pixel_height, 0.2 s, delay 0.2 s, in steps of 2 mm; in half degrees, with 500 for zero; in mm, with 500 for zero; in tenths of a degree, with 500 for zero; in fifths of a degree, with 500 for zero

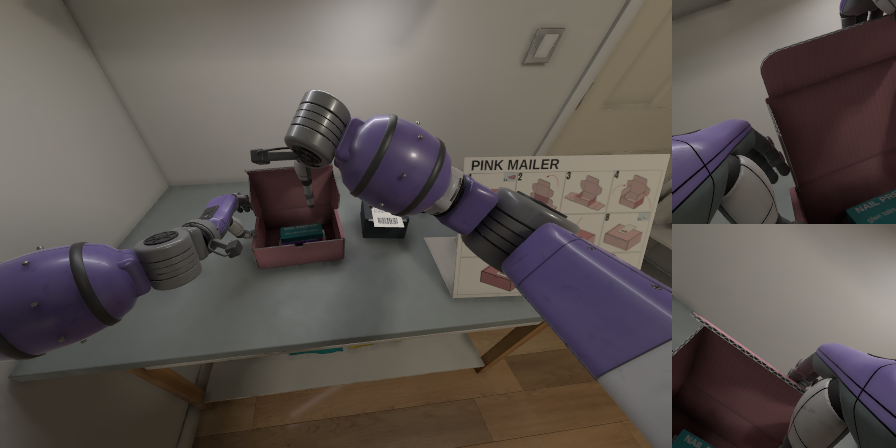R -63 264 438, -4 97 23, -17 -23 96, 92, tips 15 -6 125, 21 101 125, 4 100 125, -12 101 122. L -206 350 413, 22 79 57, 18 54 -82, 48, tips 15 -16 124, 21 -80 125, 4 -80 125, -13 -81 122. Base. Head -9 41. Camera 1236, 0 66 75, 100 0 0

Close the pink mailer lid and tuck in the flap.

R307186485495500499499t500499500i500497501m500500500r500500500 L252222438488501497518t499518500i500499501m500500500r500500500 B500500500
